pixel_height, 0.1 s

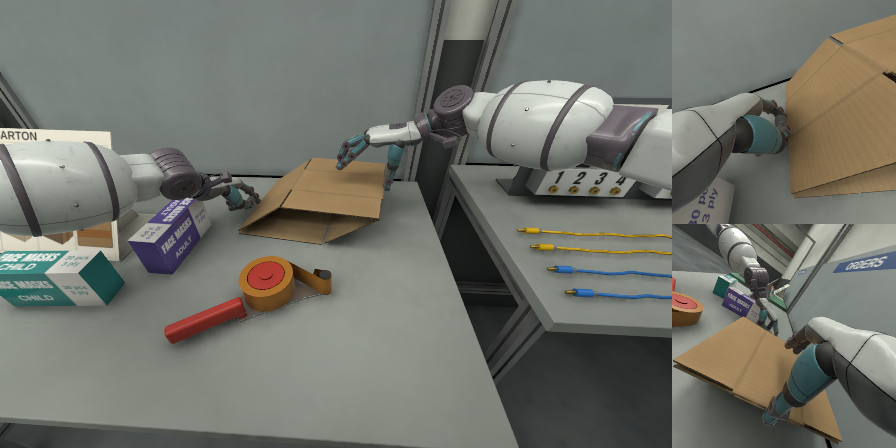R 80 326 634, -36 93 8, -91 -37 19, 118, tips 22 -8 154, 30 130 154, 6 130 154. L -266 457 623, 26 96 5, 5 4 -100, 0, tips 45 -96 118, 43 -133 150, 8 -50 81. Base. Head 0 38. Camera 463, 0 61 79, 100 0 0

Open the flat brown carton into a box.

R363173138502499508484t500517503i500500500m500500500 L247216005499506500500t500499499i508509502m500500500 B500500500 E501500
